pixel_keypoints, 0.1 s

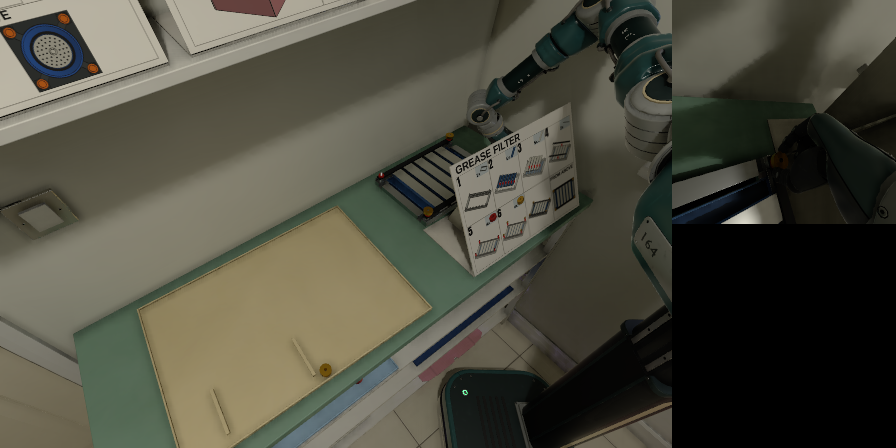R 503 -187 1084, 7 65 75, 99 7 -15, 10, tips 12 30 125, 17 66 126, 7 45 70, -10 42 62, -21 41 56. Base. Camera 1649, -7 -65 -76

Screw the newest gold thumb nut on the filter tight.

R674358500659407499665408501t502500499i498500499m500500499r500500500l500500500 B500500500
